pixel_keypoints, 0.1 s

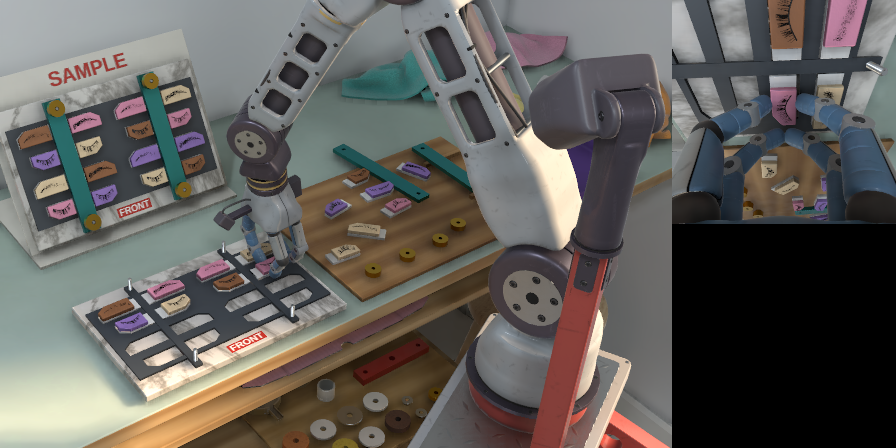R -90 52 1647, 5 73 68, -60 -52 61, 20, tips 18 -18 147, 18 19 147, -18 7 143, -18 -7 143. Base. Camera 1051, 5 -81 -59

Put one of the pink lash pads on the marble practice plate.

R433462500448561499432537501t500499500i500499499m500501500r500499500 B500500500
